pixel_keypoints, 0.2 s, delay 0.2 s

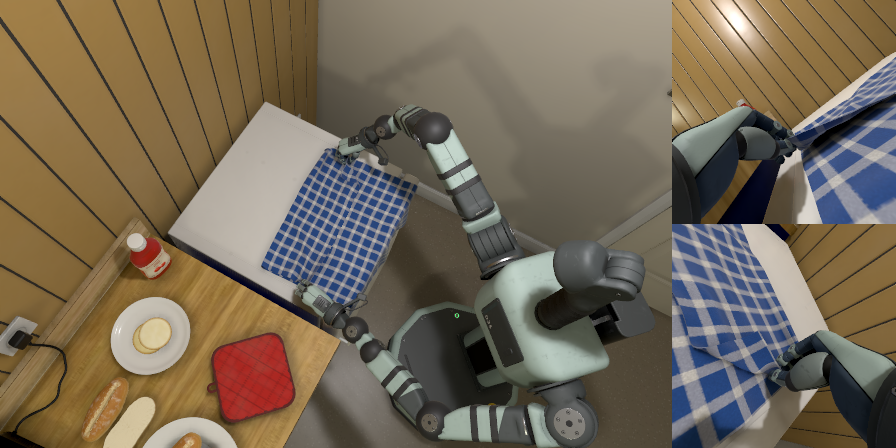R 35 -198 1599, -6 39 92, -100 -3 -5, 1, tips 13 32 105, 17 45 106, 3 46 105, -10 43 102. L -92 172 1429, -52 -23 82, 61 57 55, 0, tips 12 -40 104, 21 -44 106, 4 -37 104, -10 -36 101. Camera 1417, 5 -39 -92

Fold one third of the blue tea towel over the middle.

R520371494513402494510402493t500508500i500493498m500492500r500495500 L488612500470593502463586498t502483492i495516493m500503498r500500500
